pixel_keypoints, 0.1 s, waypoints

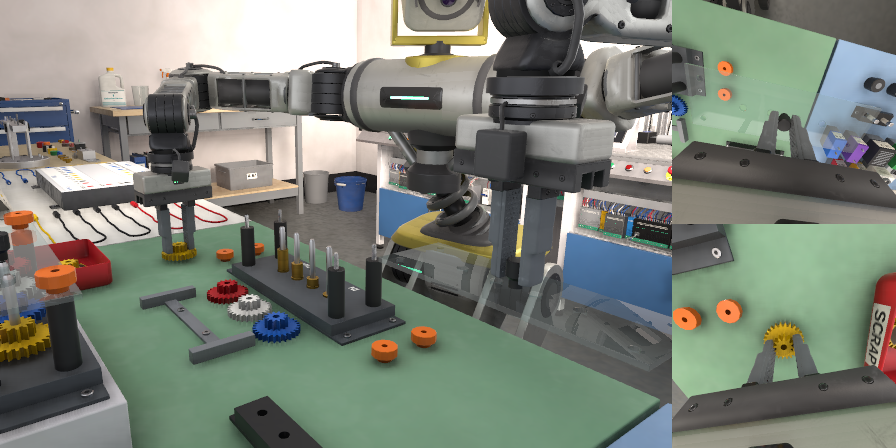R -259 32 888, 1 97 26, -79 17 -60, 26. L 150 35 448, 0 97 26, 58 21 -79, 17. Base. Camera 285, 0 -97 -26

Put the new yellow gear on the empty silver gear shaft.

R342376469355487462343489479 L692340499689564515669555485 B500500500
